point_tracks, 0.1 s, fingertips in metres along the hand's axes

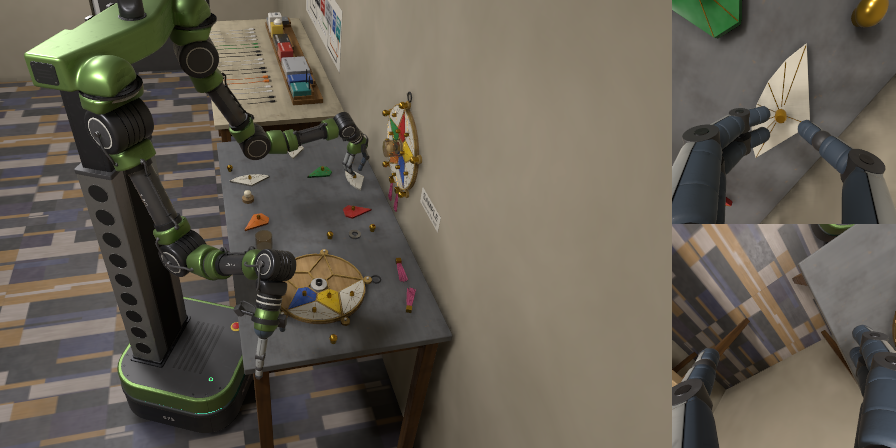R -167 311 1390, -4 76 64, 23 -62 75, 126, tips 0 -75 146, 12 74 147, -12 74 147. L 80 -219 2228, -4 77 64, 79 -37 49, 27, tips 0 22 145, 12 -22 146, -12 -21 146. Base. Camera 2110, 4 -77 -64
0: (266.3, 315.9, 1.312)
1: (258.2, 371.4, 1.335)
2: (277.2, 325.3, 1.444)
3 thumb: (0.000, -0.075, 0.146)
4 index: (0.012, 0.074, 0.147)
5 middle: (-0.012, 0.074, 0.147)
10: (356.7, 142.5, 2.151)
11: (359.4, 166.4, 2.239)
12: (350.4, 170.2, 2.216)
13 thumb: (0.000, 0.022, 0.145)
14 index: (0.012, -0.022, 0.146)
15 middle: (-0.012, -0.021, 0.146)
base: (0.000, 0.000, 0.000)

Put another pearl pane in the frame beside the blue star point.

10: (356.7, 143.8, 2.153)
11: (359.4, 167.6, 2.242)
12: (350.4, 171.4, 2.219)
